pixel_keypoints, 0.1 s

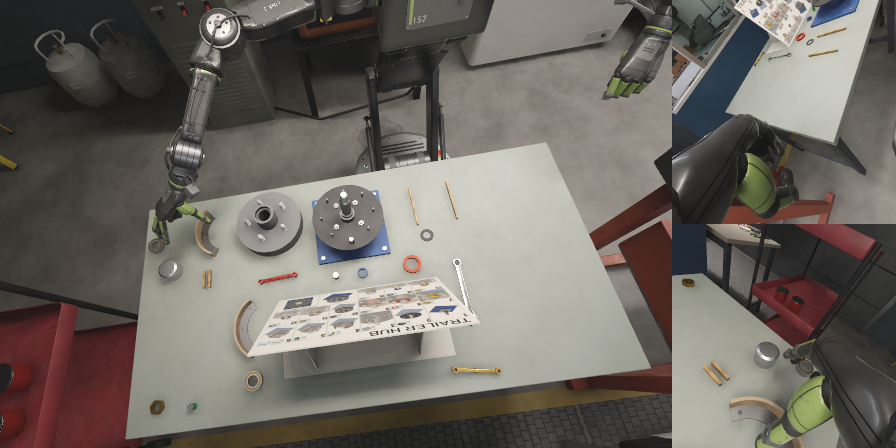R -404 16 931, 17 63 76, -89 42 -16, 96, tips 15 -12 123, 23 106 124, 7 106 125, -10 40 66, -22 39 60. L 692 -335 877, 12 39 91, 54 -80 27, 8, tips 18 -31 106, 18 -63 108, 7 -43 74, -10 -40 66, -22 -39 60. Base. Camera 1761, -11 -40 -91

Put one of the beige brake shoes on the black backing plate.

R329464510369498507335520511t500516501i500489501m500488500r500500500l500500500 L800244500770298499767307501t500500500i500501500m500500500r500500500l501500499 B500500500
